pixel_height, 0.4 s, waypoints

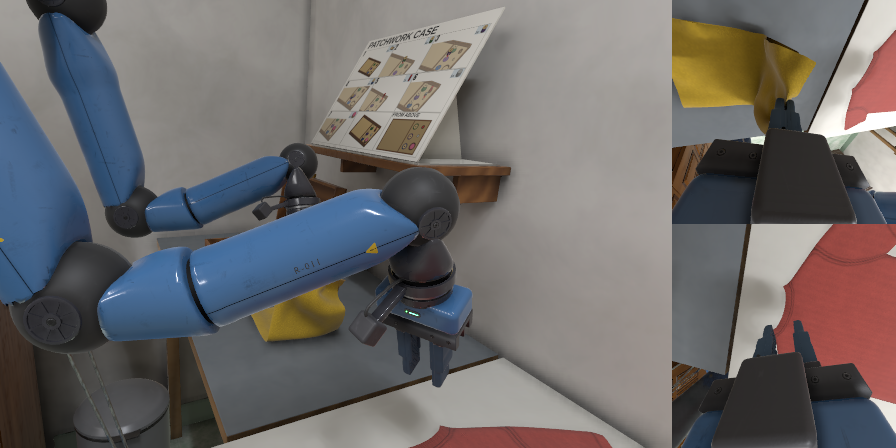R 128 283 446, 20 94 28, 81 1 -59, 28. L -32 290 723, 16 94 -30, 45 -34 -83, 2. Base. Camera 420, 2 24 97, 100 -6 0

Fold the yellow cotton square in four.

R425365138 L305282122502493479498 B500500500
